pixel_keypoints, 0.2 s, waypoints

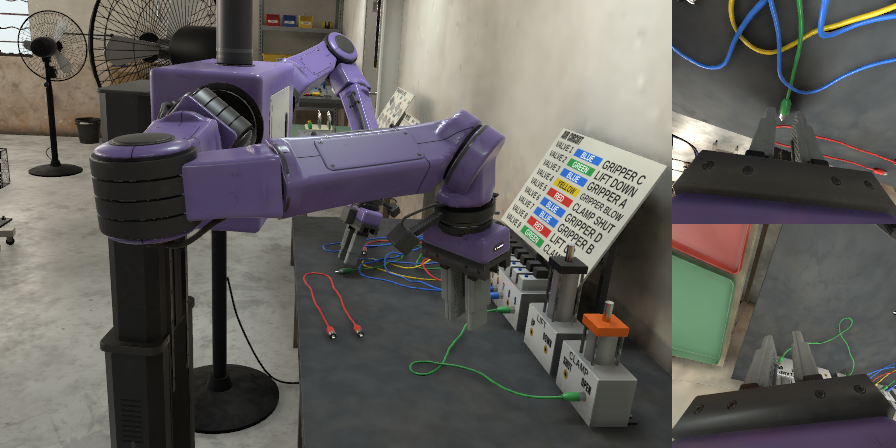R 161 110 776, 10 90 42, -64 -26 72, 23. L 27 76 1438, -32 93 16, 42 29 -86, 23. Base. Camera 541, 5 -95 -30

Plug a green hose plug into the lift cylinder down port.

R627500500 L528478500515556501507546501 B500500500
